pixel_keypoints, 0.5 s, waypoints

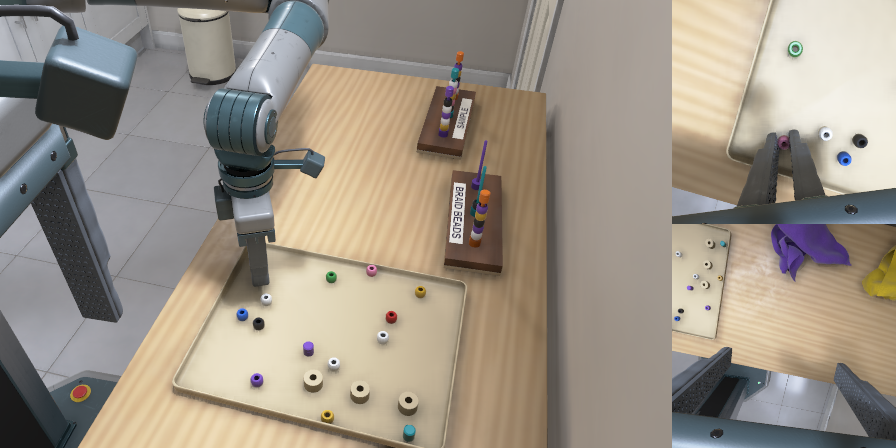R -162 95 319, 0 74 68, -18 66 -72, 128. L -113 70 867, -1 73 68, 21 66 -72, 15. Base. Camera 655, 0 -74 -68

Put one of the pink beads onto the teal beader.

R120525499267608500126910499 L436432473442537481440523470 B500500500
